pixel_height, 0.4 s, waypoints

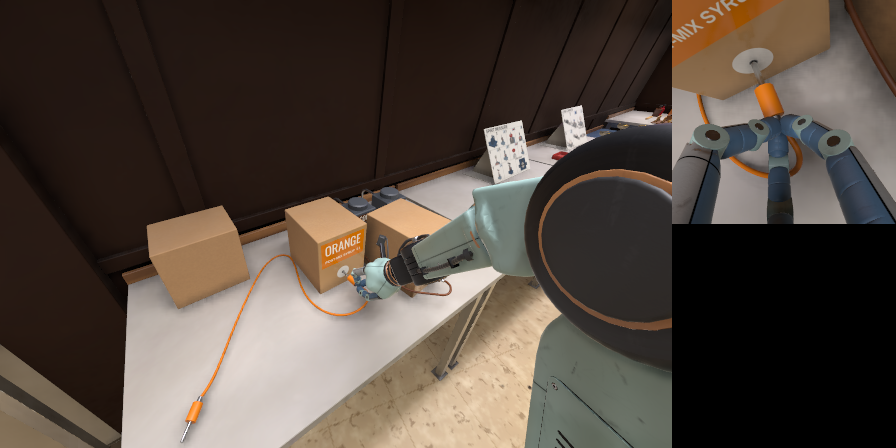R 72 505 462, -37 79 49, 82 53 -22, 2, tips 0 -11 145, 7 0 149, -9 -1 149. Base. Camera 564, 0 55 83, 100 0 0

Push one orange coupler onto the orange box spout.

R358282060500505500499t500499500i487496493m516497493 B500500500
